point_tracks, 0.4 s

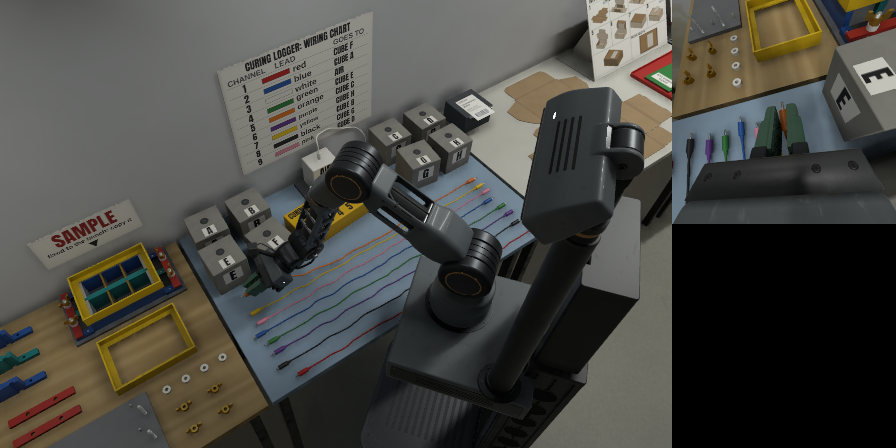R -218 166 1357, -76 63 18, -44 -70 57, 10. Base. Camera 1242, -4 -62 -78
0: (285.1, 258.5, 1.335)
1: (252.9, 291.5, 1.348)
2: (248.8, 282.5, 1.366)
base: (0.000, 0.000, 0.000)

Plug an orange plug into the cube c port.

0: (291.6, 230.8, 1.288)
1: (259.0, 265.1, 1.305)
2: (255.6, 259.2, 1.315)
